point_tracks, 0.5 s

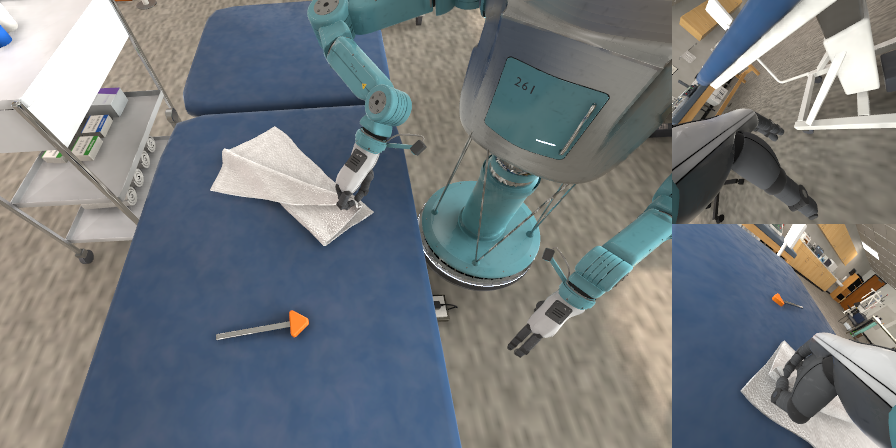R 41 -48 754, 4 54 84, -74 59 -34, 0, tips 19 40 105, 19 56 108, 6 45 63. L 448 247 784, 6 52 85, 68 -64 35, 96, tips 15 12 123, 21 -106 124, 4 -106 125. Camera 1402, -5 -53 -85
0: (353.3, 165.4, 0.654)
1: (356.3, 199.3, 0.758)
2: (350.0, 204.3, 0.751)
3: (0.019, 0.040, 0.105)
4: (0.019, 0.056, 0.108)
5: (0.006, 0.045, 0.063)
10: (550.6, 313.0, 0.682)
11: (537.0, 310.0, 0.804)
12: (513.2, 347.0, 0.764)
13: (0.015, 0.012, 0.123)
14: (0.021, -0.106, 0.124)
15: (0.004, -0.106, 0.125)

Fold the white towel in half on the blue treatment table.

0: (360.1, 175.2, 0.672)
1: (359.0, 209.4, 0.773)
2: (352.6, 213.7, 0.765)
3: (0.018, 0.038, 0.105)
4: (0.019, 0.057, 0.106)
5: (0.006, 0.044, 0.067)
10: (550.5, 313.2, 0.682)
11: (536.9, 310.1, 0.804)
12: (513.1, 347.2, 0.764)
